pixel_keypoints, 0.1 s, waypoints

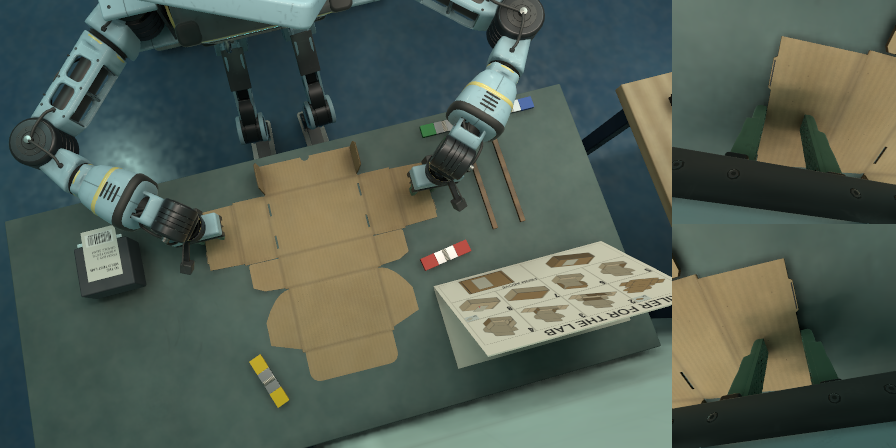R -295 32 1187, 10 18 98, -97 24 6, 37. L 209 -86 1217, -13 23 96, -96 20 -18, 38. Base. Camera 1986, 1 -21 -98

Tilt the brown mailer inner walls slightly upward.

R357505500387514500365522500 L600421501574449501593443500 B500500500
